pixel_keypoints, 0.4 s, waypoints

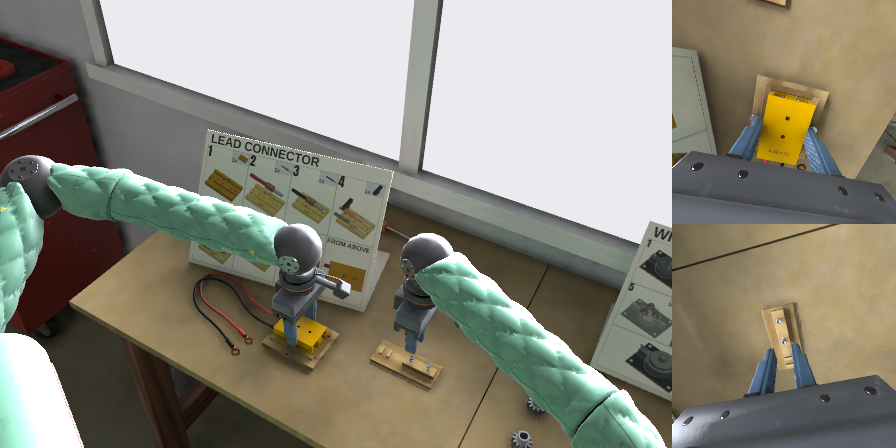R 146 216 1157, -2 76 65, -51 55 -66, 22. L -68 203 1226, 0 77 64, -52 55 -66, 55. Base. Camera 1858, 1 -76 -65

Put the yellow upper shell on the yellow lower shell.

R584607500 L461590502455671505473638499 B500500500
